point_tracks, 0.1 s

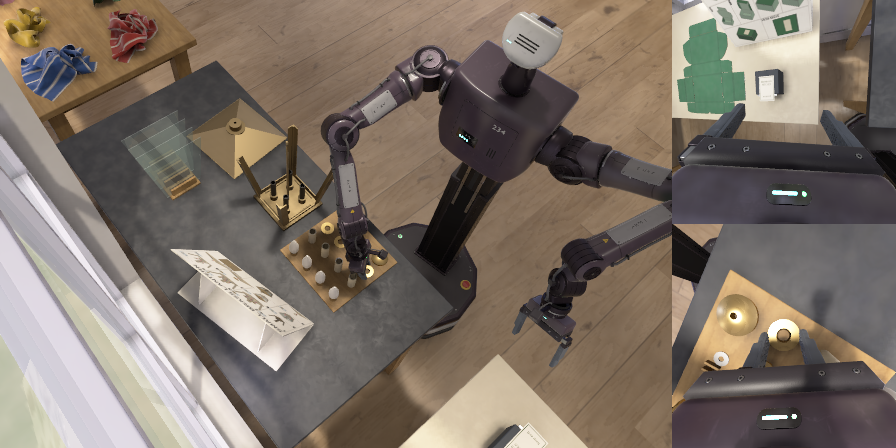R 100 156 1870, 22 52 82, -24 85 -47, 43. L 501 305 1385, -15 82 55, -54 -54 65, 110. Base. Camera 1725, 7 -47 -88
0: (357.7, 252.1, 1.771)
1: (366.4, 260.8, 1.885)
2: (362.4, 277.2, 1.856)
10: (551.9, 309.3, 1.319)
11: (514.7, 327.3, 1.427)
12: (554.9, 362.4, 1.343)
base: (0.000, 0.000, 0.000)

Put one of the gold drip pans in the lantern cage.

0: (357.9, 251.5, 1.767)
1: (366.2, 261.5, 1.878)
2: (362.8, 275.5, 1.853)
10: (551.8, 309.4, 1.319)
11: (514.6, 327.3, 1.427)
12: (554.8, 362.4, 1.343)
